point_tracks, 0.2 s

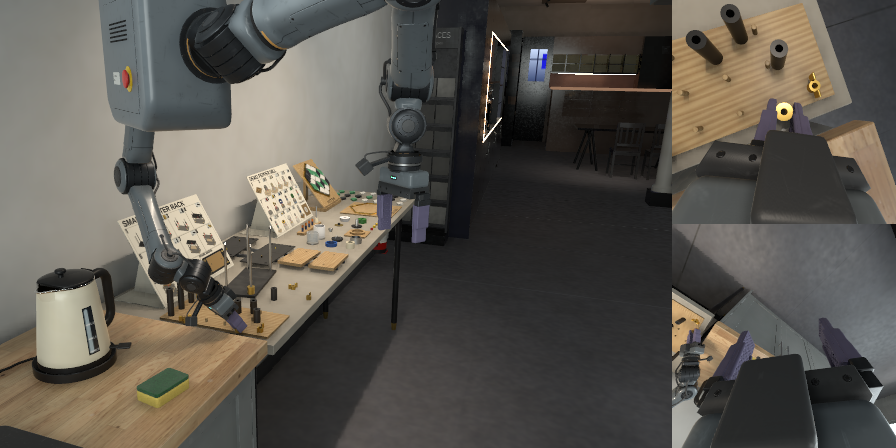R 130 11 1084, -2 96 26, 56 23 -79, 94. L -271 279 1500, 42 70 58, 66 21 -73, 22. Base. Camera 690, 2 -96 -26
0: (402.9, 169.2, 1.052)
1: (382.0, 222.1, 1.129)
2: (419.5, 235.6, 1.038)
10: (213.3, 296.7, 1.430)
11: (241.1, 326.1, 1.484)
12: (233.2, 320.9, 1.515)
base: (0.000, 0.000, 0.000)

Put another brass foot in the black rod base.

10: (215.0, 285.7, 1.433)
11: (240.5, 314.1, 1.496)
12: (236.7, 311.7, 1.510)
